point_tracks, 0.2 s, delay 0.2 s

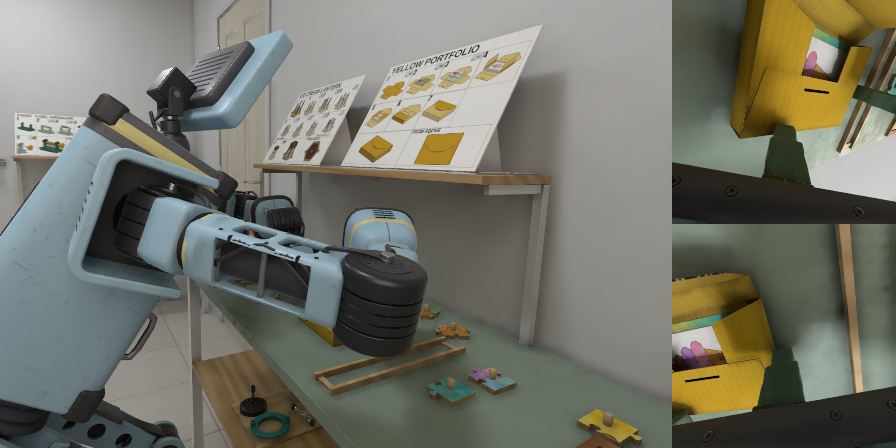R 52 208 800, -7 97 23, 50 23 -84, 0. L -64 179 892, 29 88 -37, 44 -46 -77, 0. Base. Camera 355, 3 -99 -15
0: (366.6, 270.9, 0.773)
1: (358.7, 326.4, 0.809)
2: (364.4, 330.9, 0.792)
10: (292.2, 254.8, 0.936)
11: (307.6, 303.3, 0.884)
12: (304.1, 306.1, 0.900)
base: (0.000, 0.000, 0.000)

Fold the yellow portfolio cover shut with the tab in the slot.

0: (365.5, 270.1, 0.779)
1: (357.4, 325.0, 0.815)
2: (363.1, 329.6, 0.798)
10: (292.5, 258.0, 0.937)
11: (307.7, 307.0, 0.886)
12: (304.1, 309.6, 0.902)
